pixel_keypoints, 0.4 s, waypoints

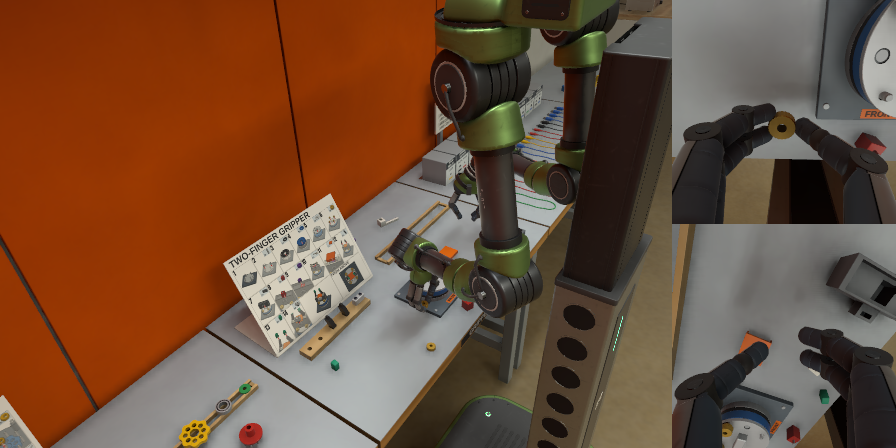R 426 -30 1693, 10 82 56, 98 1 -19, 27, tips 0 -23 146, 12 21 146, -12 22 146. L 242 216 1433, 8 84 54, 71 -42 56, 17, tips 0 18 145, 12 -16 146, -12 -17 146. Base. Camera 1883, -10 -82 -56

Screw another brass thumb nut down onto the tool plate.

R630437501622485500634485501t500501500i500500500m500500500 L596529539595576537595583540t500496499i500502499m500503499 B500500500
